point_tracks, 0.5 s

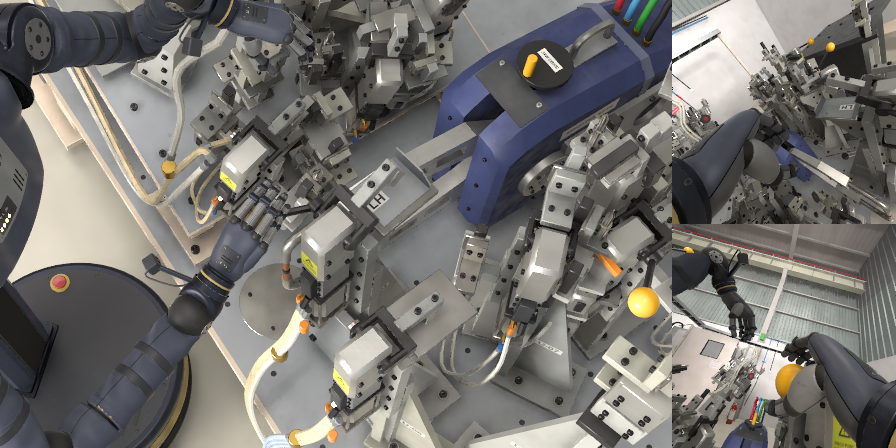R -121 -38 1620, 49 -67 56, 31 -47 -83, 73, tips 15 1 124, 21 88 125, 4 89 125, -12 89 121, -27 89 109. L -81 -258 1615, 27 50 82, -96 10 26, 36, tips 15 -21 124, 21 -72 125, 4 -73 125, -13 -73 121, -28 -75 110. Camera 2157, 2 -42 -91
0: (221.3, 249.9, 1.553)
1: (254.8, 213.4, 1.659)
2: (268.8, 186.2, 1.582)
3: (0.015, 0.001, 0.124)
4: (0.021, 0.088, 0.125)
5: (0.004, 0.089, 0.125)
6: (-0.012, 0.089, 0.121)
7: (-0.027, 0.089, 0.109)
10: (261.4, 16.6, 1.517)
11: (269.3, 68.2, 1.623)
12: (301.8, 63.5, 1.608)
13: (0.015, -0.021, 0.124)
14: (0.021, -0.072, 0.125)
15: (0.004, -0.073, 0.125)
16: (-0.013, -0.073, 0.121)
17: (-0.028, -0.075, 0.110)

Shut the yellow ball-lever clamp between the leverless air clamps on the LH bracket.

0: (233.3, 219.6, 1.501)
1: (256.7, 200.0, 1.619)
2: (279.3, 171.3, 1.574)
3: (0.014, 0.015, 0.125)
4: (0.021, 0.087, 0.125)
5: (0.004, 0.088, 0.125)
7: (-0.027, 0.091, 0.109)
10: (261.8, 15.9, 1.518)
11: (269.7, 67.6, 1.624)
12: (302.1, 62.9, 1.610)
